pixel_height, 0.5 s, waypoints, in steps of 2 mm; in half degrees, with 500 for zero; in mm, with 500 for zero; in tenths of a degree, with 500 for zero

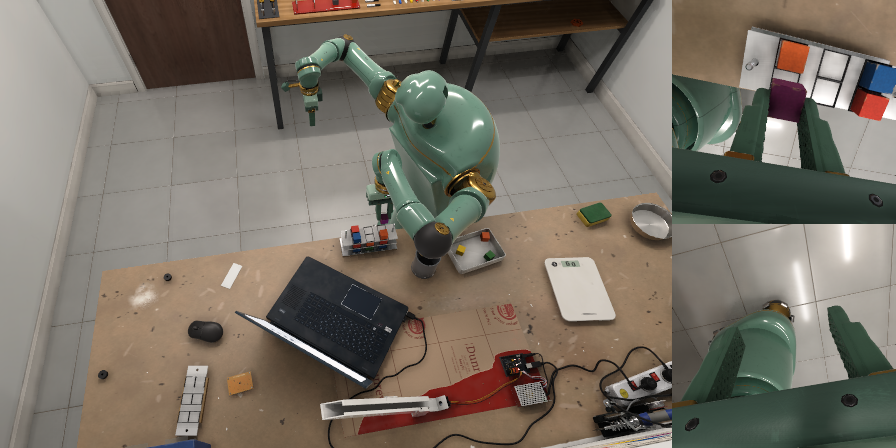R -93 1125 1186, 0 100 0, -16 0 99, 68. L 157 1131 736, 4 98 -22, -99 0 -16, 24. Base. Camera 2036, 0 85 53, 100 0 0

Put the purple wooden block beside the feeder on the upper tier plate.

R310115455 L381220433501500500476 B500500500
